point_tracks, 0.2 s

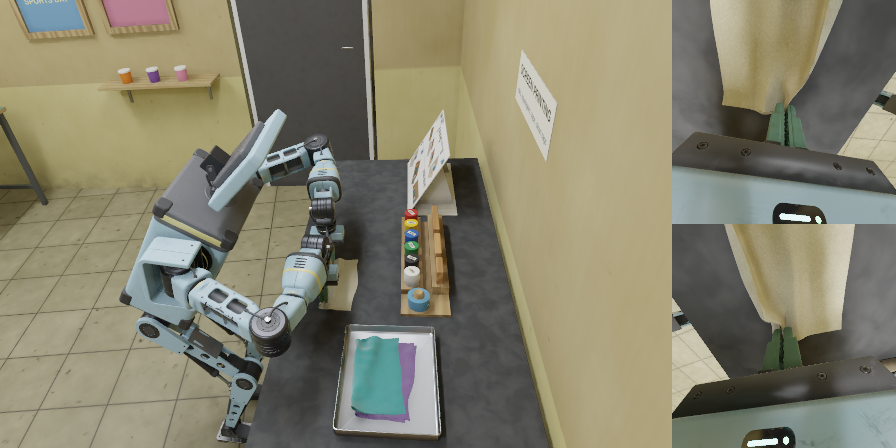R -38 235 1541, 11 81 57, 99 -2 -16, 3. L -18 116 1705, 11 81 58, -99 2 16, 3. Base. Camera 1112, -9 -81 -58
0: (318.1, 268.3, 1.472)
1: (319.4, 296.9, 1.543)
2: (326.4, 297.0, 1.539)
10: (325.7, 228.6, 1.636)
11: (326.7, 256.0, 1.707)
12: (333.1, 255.9, 1.704)
base: (0.000, 0.000, 0.000)

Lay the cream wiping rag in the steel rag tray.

0: (323.0, 263.4, 1.461)
1: (324.7, 292.7, 1.531)
2: (331.2, 292.7, 1.527)
10: (330.7, 224.5, 1.623)
11: (332.0, 252.3, 1.694)
12: (337.7, 252.2, 1.691)
